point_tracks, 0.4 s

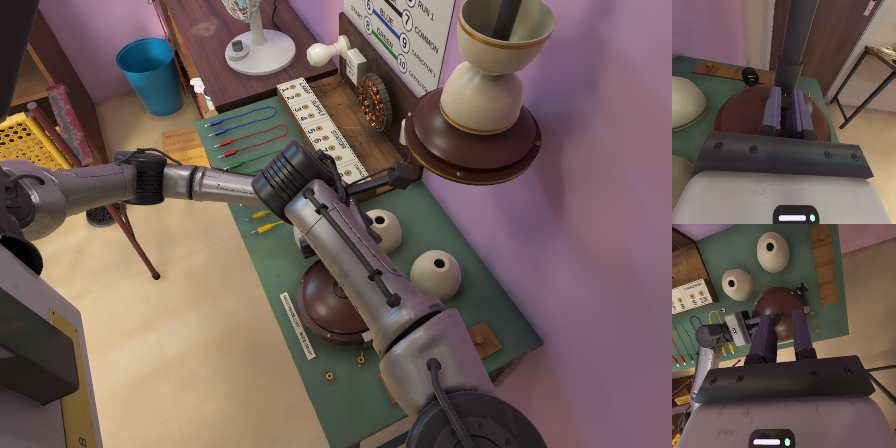R 39 14 656, 50 35 79, 34 77 -55, 22. L 3 76 866, 43 75 -51, -90 36 -23, 12. Base. Camera 866, -2 -56 -83
0: (318.2, 199.9, 0.561)
1: (356.9, 221.5, 0.667)
2: (367.6, 244.2, 0.645)
10: (310.9, 216.6, 0.927)
11: (328.8, 266.7, 0.862)
12: (343.9, 260.2, 0.870)
base: (0.000, 0.000, 0.000)

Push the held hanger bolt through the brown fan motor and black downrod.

0: (341.5, 243.1, 0.563)
1: (359.9, 260.7, 0.677)
2: (377.9, 280.3, 0.656)
10: (312.1, 219.2, 0.924)
11: (333.0, 268.4, 0.860)
12: (342.6, 264.3, 0.865)
